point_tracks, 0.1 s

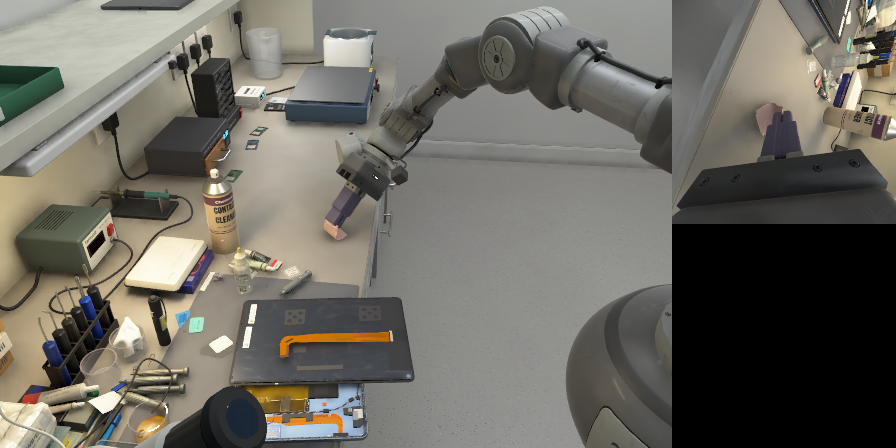R -1 -11 1023, -57 82 5, -58 -36 -73, 2. Camera 1348, -1 -83 -56
0: (369.8, 165.7, 1.017)
1: (337.6, 219.5, 1.031)
2: (331.1, 215.4, 1.015)

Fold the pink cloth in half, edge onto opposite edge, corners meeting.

0: (373.9, 169.7, 1.028)
1: (341.7, 222.6, 1.042)
2: (335.8, 218.9, 1.027)
